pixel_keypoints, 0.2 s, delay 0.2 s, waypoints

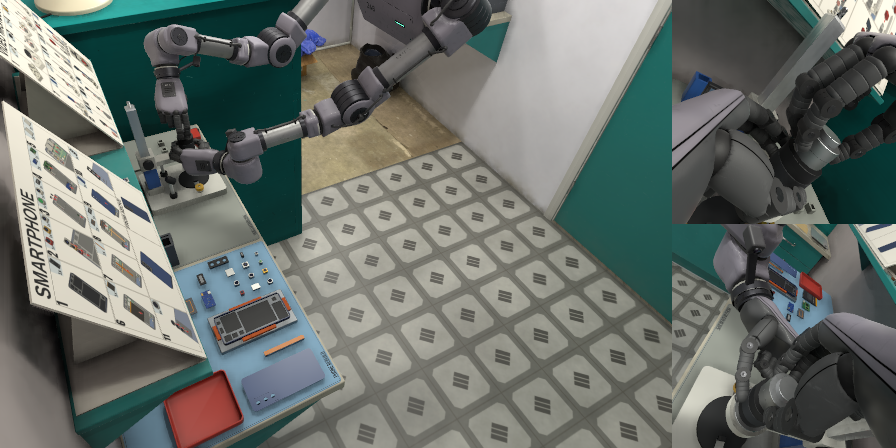R -419 -260 1311, -6 69 73, 29 71 -65, 29, tips 14 25 125, 22 69 126, 5 69 126, -11 40 60, -27 38 55. L -420 -225 1338, -48 -49 73, 88 -30 37, 37, tips 15 -21 124, 23 -73 125, 5 -73 125, -12 -43 56, -28 -40 51. Base. Camera 1857, 5 -68 -73

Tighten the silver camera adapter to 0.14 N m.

R340301501353355497345364504t501513497i499494499m500492498r500501498l500501497 L362404501358377499343383503t503470491i500512498m500516495r500500500l500501500 B500500500
